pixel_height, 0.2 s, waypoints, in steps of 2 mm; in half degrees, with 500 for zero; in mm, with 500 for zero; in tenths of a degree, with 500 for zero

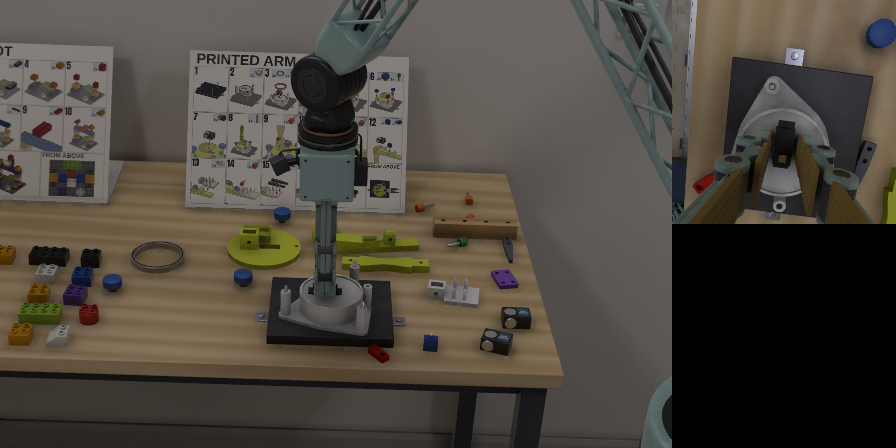R 16 930 1525, 1 100 0, 1 0 100, 28. Base. Camera 1813, 2 48 88, 100 -4 0

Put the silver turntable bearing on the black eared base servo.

R321258456500498500504
